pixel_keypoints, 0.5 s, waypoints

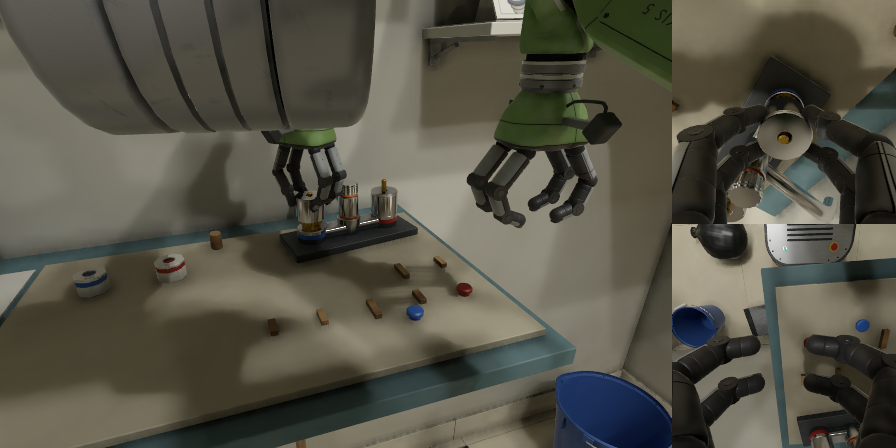R 229 -6 486, 3 91 40, -97 12 -21, 35, tips 19 -26 131, 18 25 131, -18 24 130, -18 -25 131. L -44 -43 677, 3 92 40, -81 -21 54, 29, tips 19 23 146, 18 -22 146, -18 -22 145, -18 23 146. Base. Camera 336, -3 -91 -41

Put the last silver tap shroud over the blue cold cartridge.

R705340500707487501665496499t500500500i500500500m500499500r500500500 L470368509466471503482476516t499486495i500523491m500521492r500476491 B500500500
